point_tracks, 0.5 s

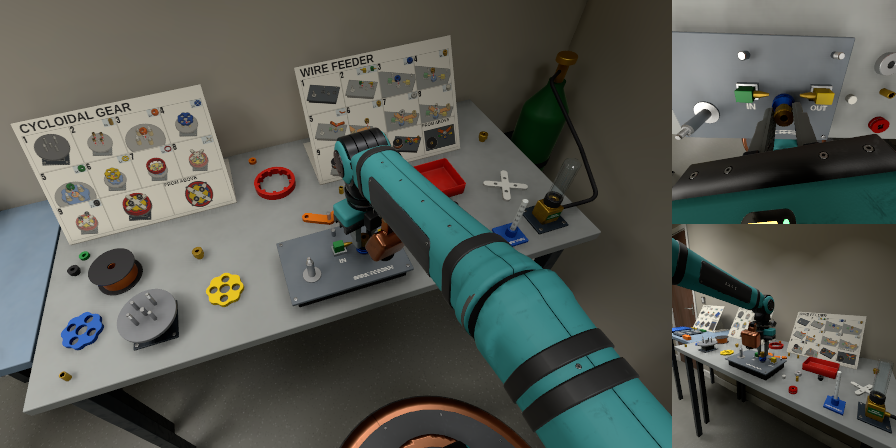R 59 30 819, 6 64 76, 85 -44 30, 24. Camera 734, -6 -64 -76
0: (362.4, 198.3, 0.728)
1: (354.2, 241.9, 0.813)
2: (371.1, 232.7, 0.826)

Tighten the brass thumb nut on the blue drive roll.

0: (362.2, 197.9, 0.729)
1: (351.0, 243.1, 0.812)
2: (373.8, 230.8, 0.829)
